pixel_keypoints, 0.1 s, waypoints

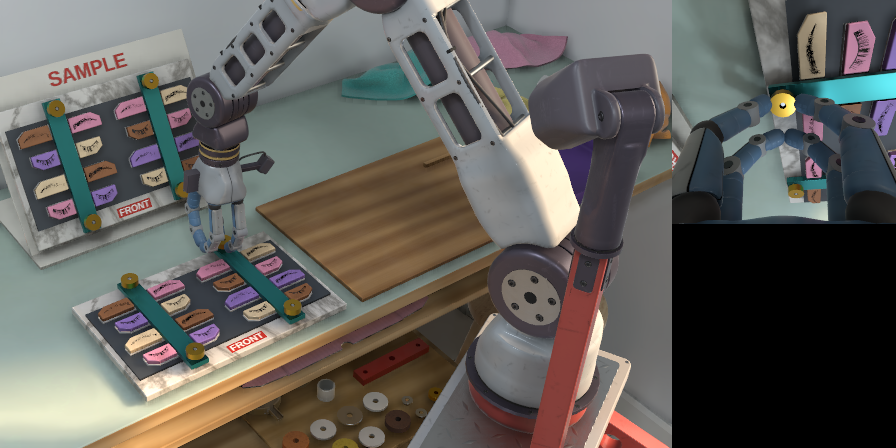R -188 25 1655, -11 82 56, 53 52 -67, 20, tips 19 -18 146, 18 17 146, -18 7 142, -18 -7 142. Base. Camera 1051, 5 -81 -59

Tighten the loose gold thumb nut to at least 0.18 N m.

R381421503378509504375523507t500506498i500494498m500505502r500495502 B500500500
